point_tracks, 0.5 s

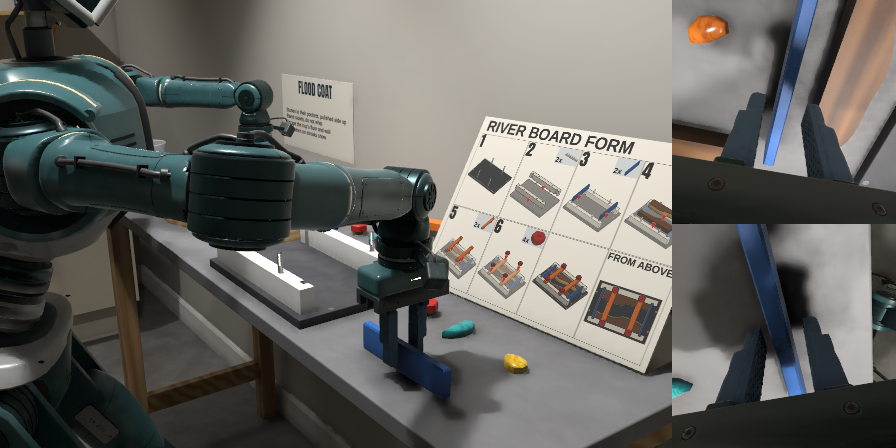R 86 163 924, 2 96 29, -84 17 -51, 30. L -158 -54 1492, 2 96 28, 53 23 -81, 30. Base. Camera 456, -2 -96 -29
0: (402.6, 261.9, 0.890)
1: (417.5, 345.3, 0.937)
2: (386.1, 355.5, 0.911)
10: (255.4, 139.5, 1.458)
11: (263.9, 199.5, 1.472)
12: (253.0, 194.7, 1.513)
base: (0.000, 0.000, 0.000)

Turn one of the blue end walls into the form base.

0: (402.6, 262.8, 0.890)
1: (408.8, 348.9, 0.930)
2: (395.0, 353.4, 0.919)
10: (255.3, 140.4, 1.458)
11: (263.9, 200.5, 1.472)
12: (252.9, 195.6, 1.513)
